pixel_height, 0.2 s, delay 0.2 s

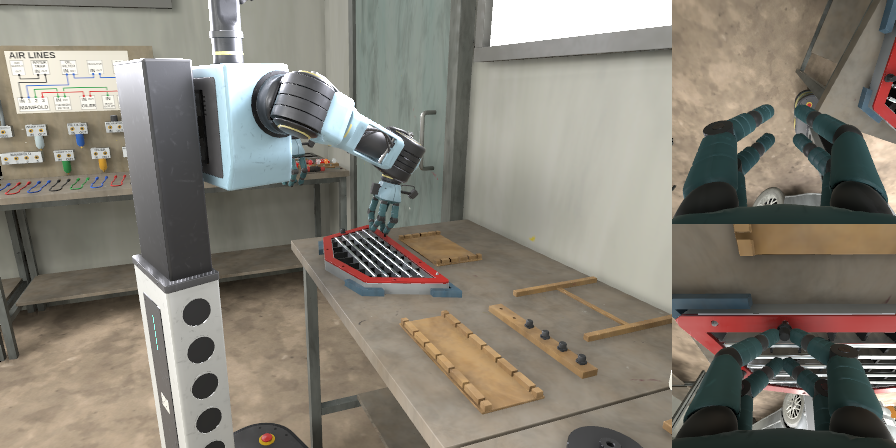R 115 406 1298, -25 97 -7, 31 1 -95, 8, tips 18 -11 131, 19 13 131, -19 4 131, -19 -7 131. L -144 304 1487, 0 100 0, 62 0 -79, 20, tips 19 18 131, 19 -18 131, -19 -18 131, -19 18 131. Base. Camera 467, -1 29 96, 100 2 0

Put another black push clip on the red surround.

R378228055500500500492t500506498i500492497m500492496r500508497 L292180163500500500501t500500500i500499500m500500500r500500500
